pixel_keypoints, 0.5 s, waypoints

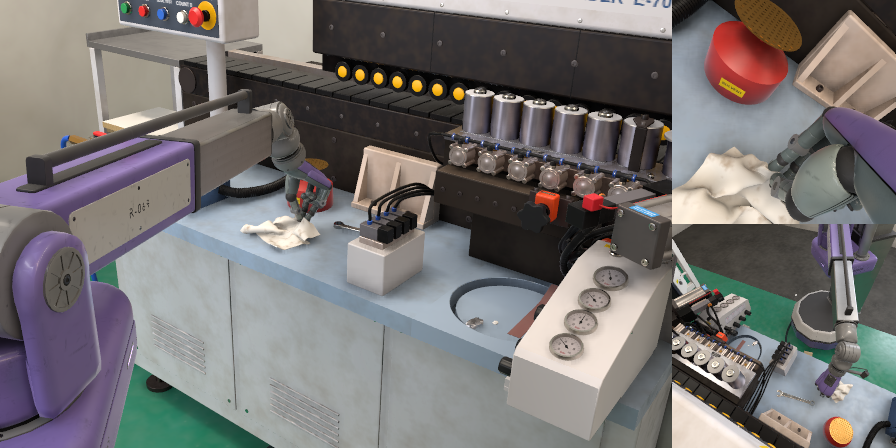R -69 -16 1480, -12 94 32, 75 -12 65, 0, tips 16 45 119, 24 57 122, 6 54 122, -8 28 64, -17 31 57. Camera 669, 2 -91 -41

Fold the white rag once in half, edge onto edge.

R482411509t501510496i498491497m500494497r500500499l501499501
